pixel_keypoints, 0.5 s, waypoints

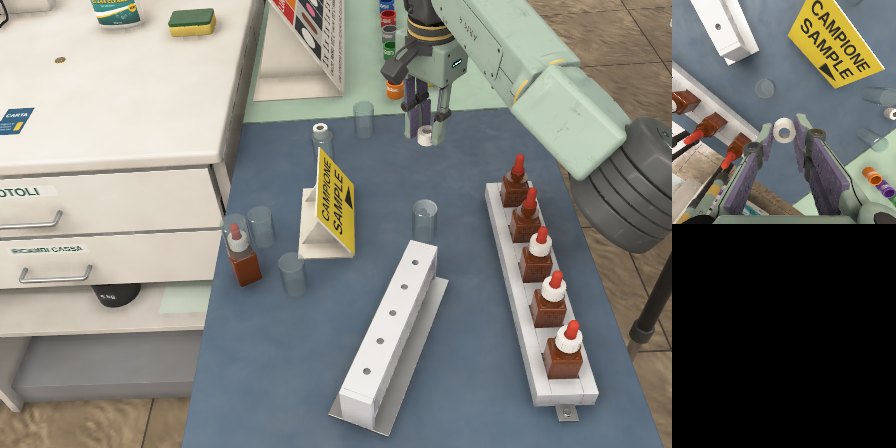R 133 -141 896, 7 70 71, -68 -49 55, 25. Base. Camera 715, -8 -70 -71

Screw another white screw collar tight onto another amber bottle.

R685276425688392441658389424
